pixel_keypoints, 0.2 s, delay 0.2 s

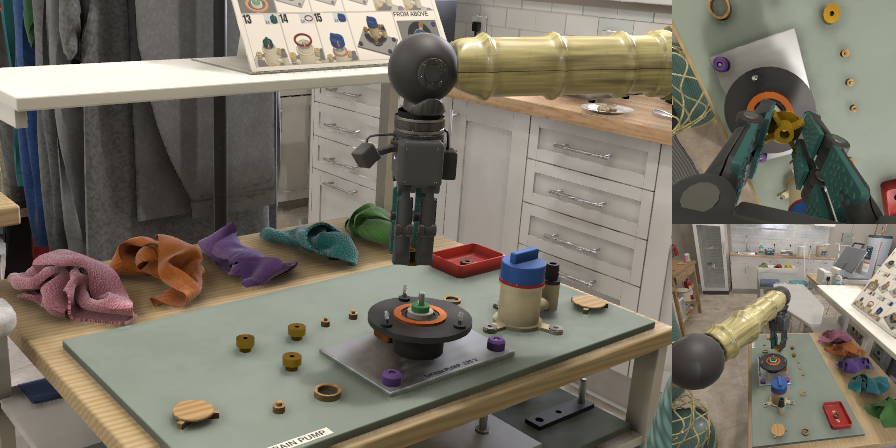R 98 28 1173, -4 95 30, -4 -31 95, 30. Camera 533, 3 -95 -30

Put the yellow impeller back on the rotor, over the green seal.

R592426493587562505585554481
